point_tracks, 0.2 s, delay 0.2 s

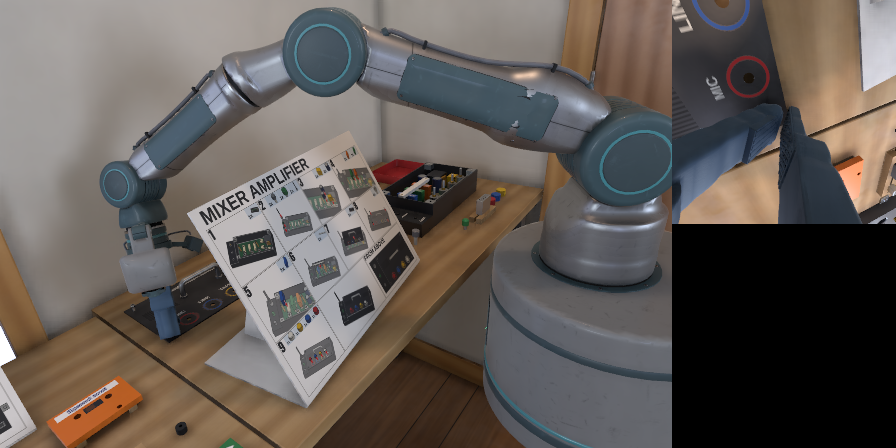R -280 176 754, 18 98 12, 32 6 -95, 4. Base. Camera 1282, -7 -90 -43
0: (151.7, 258.9, 0.740)
1: (168.4, 326.1, 0.766)
2: (168.0, 330.1, 0.743)
base: (0.000, 0.000, 0.000)

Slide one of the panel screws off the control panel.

0: (149.5, 253.4, 0.735)
1: (166.7, 321.0, 0.762)
2: (166.1, 325.3, 0.737)
